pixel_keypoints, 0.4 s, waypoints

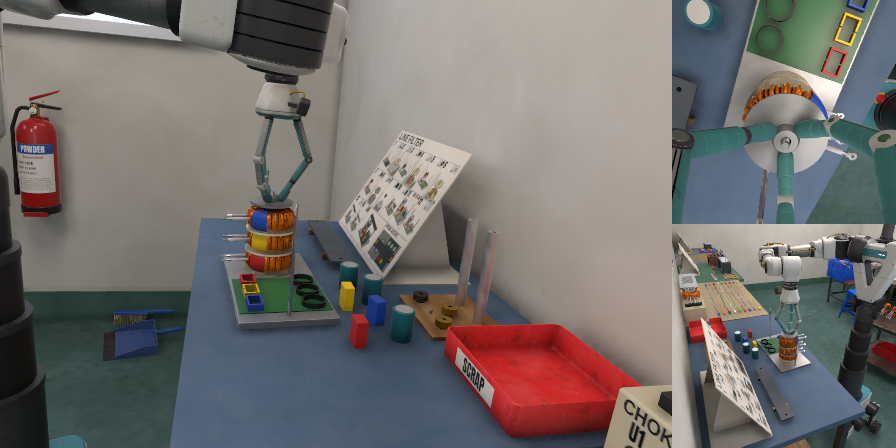R -117 -54 947, -10 96 27, -99 -7 -11, 18, tips 0 -14 199, 13 8 199, -14 9 199. Base. Camera 373, 9 -96 -27

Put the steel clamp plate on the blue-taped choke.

R442368503443465501431463503t500515495i480488492m519488493 B500500500
